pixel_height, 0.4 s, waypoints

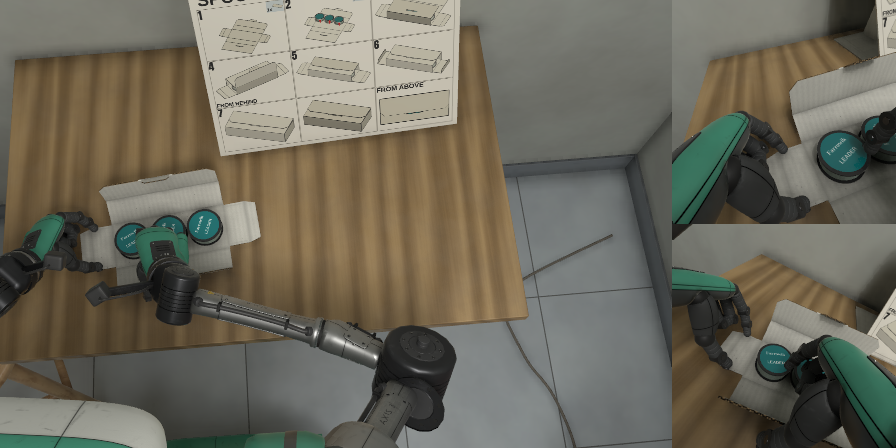R -306 1194 368, -31 95 -2, -17 -3 98, 54, tips 15 -1 124, 15 92 126, 7 44 74, -10 40 66, -22 39 59. L -406 1227 415, 46 88 10, 20 1 -98, 38, tips 18 -9 124, 16 -79 126, 6 -45 63, -10 -43 56, -22 -42 51. Base. Camera 1241, 0 94 35, 100 0 0

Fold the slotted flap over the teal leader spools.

R144257044504500501508t500494500i500506500m500500499r500500500l500500500 L092246006498500500485t499472496i502525494m500500500r500500500l501501500 B500500500
